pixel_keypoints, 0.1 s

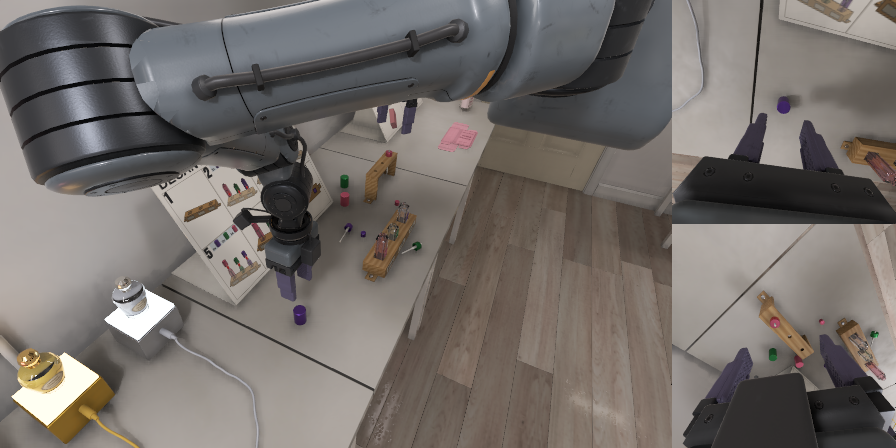R 163 -282 1052, -5 84 55, 55 48 -68, 94. L -73 109 693, 0 77 64, 46 -57 68, 46. Camera 1440, 0 -77 -64

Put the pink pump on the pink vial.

R561285499541342496572358509 L455514500
